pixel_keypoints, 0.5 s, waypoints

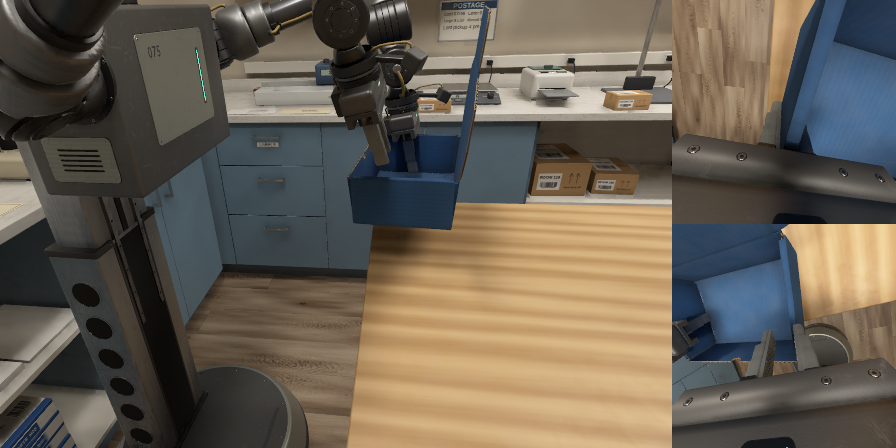R 72 -115 656, 33 74 59, -18 66 -73, 24. L 167 -127 908, 24 88 41, -25 47 -85, 9. Base. Camera 413, -4 -88 -46

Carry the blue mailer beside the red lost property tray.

R523282498 L566329500575414503576409495 B500500471
